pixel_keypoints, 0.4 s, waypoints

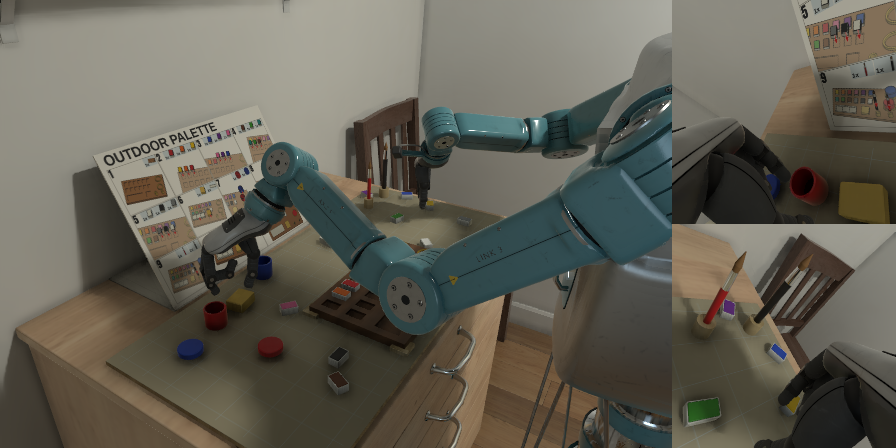R 203 -60 1206, -1 90 43, 8 -43 90, 25, tips 15 19 124, 15 75 125, 6 43 74. L -172 99 840, 0 89 46, 94 -16 31, 24, tips 15 -20 124, 15 -74 126, 6 -43 75. Base. Camera 554, 0 -89 -45

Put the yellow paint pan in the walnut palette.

R597384548594459545593447549t500500500i500499500m500500500 L388491500t500500500i500500500m500500500
